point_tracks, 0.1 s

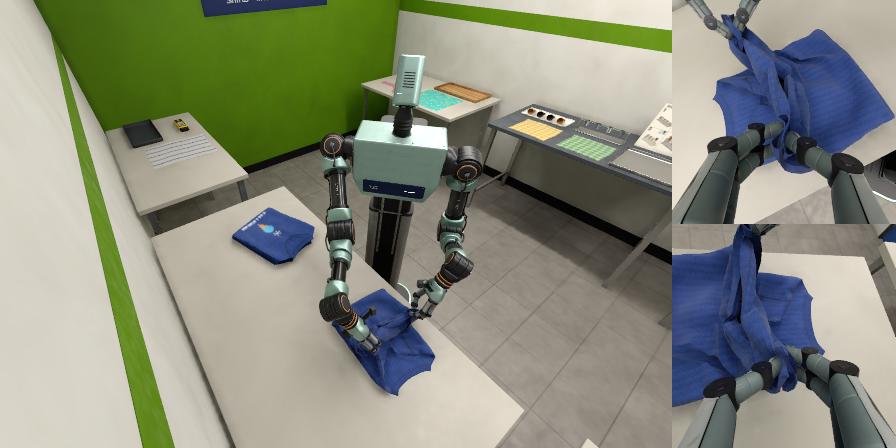R 122 387 1007, 53 64 56, 42 37 -83, 0, tips 0 -7 142, 12 7 144, -12 12 145. L 278 312 1092, -51 76 39, -14 -53 84, 1, tips 0 9 143, 12 -9 145, -12 -10 145. Base. Camera 1895, 0 -75 -67
0: (353.9, 324.3, 0.940)
1: (370.6, 338.8, 1.015)
2: (373.7, 343.0, 0.999)
3: (0.000, -0.007, 0.142)
4: (0.012, 0.007, 0.144)
5: (-0.012, 0.012, 0.145)
10: (434.8, 287.7, 1.044)
11: (412.2, 308.4, 1.100)
12: (414.2, 312.9, 1.083)
13: (0.000, 0.009, 0.143)
14: (0.012, -0.009, 0.145)
15: (-0.012, -0.010, 0.145)
base: (0.000, 0.000, 0.000)

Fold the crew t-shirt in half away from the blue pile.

0: (353.7, 328.6, 0.958)
1: (370.0, 342.6, 1.033)
2: (373.1, 346.8, 1.016)
3: (0.000, 0.013, 0.130)
4: (0.012, -0.009, 0.136)
5: (-0.012, -0.008, 0.136)
10: (433.2, 292.2, 1.062)
11: (411.1, 312.4, 1.117)
12: (413.0, 316.7, 1.100)
13: (0.000, 0.000, 0.140)
14: (0.012, -0.002, 0.142)
15: (-0.012, -0.002, 0.142)
